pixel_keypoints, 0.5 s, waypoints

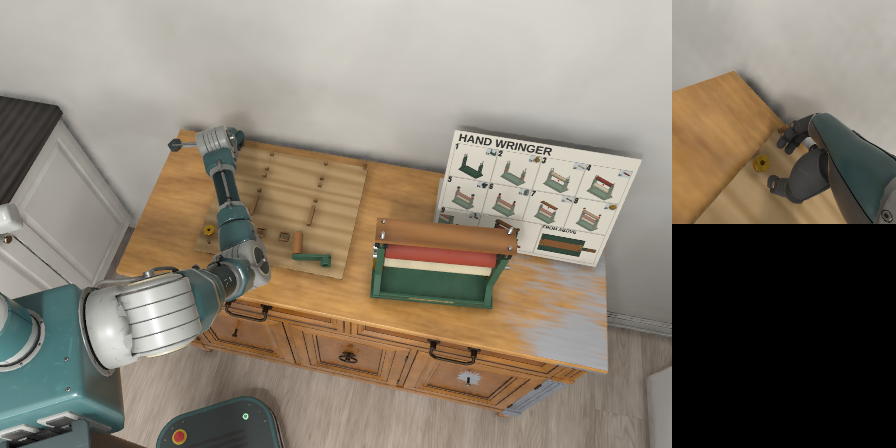R -296 -179 1445, 1 50 87, -3 -87 50, 38, tips 15 20 125, 24 73 125, 6 73 125, -10 40 66, -22 39 60. Base. Camera 1256, -2 -48 -88

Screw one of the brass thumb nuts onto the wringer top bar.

R380360513389416511391387513t500500500i500500500m501500500r500500500l501500500 B500500500
